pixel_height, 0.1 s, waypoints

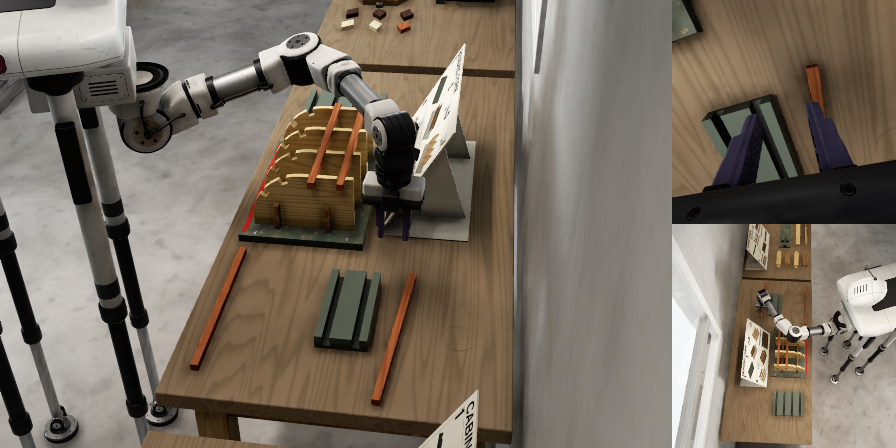R 81 1004 1363, 0 100 0, 97 0 -24, 38. Base. Camera 1125, -2 58 81, 100 3 0

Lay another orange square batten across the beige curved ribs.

R403269074500492500500 B500500500
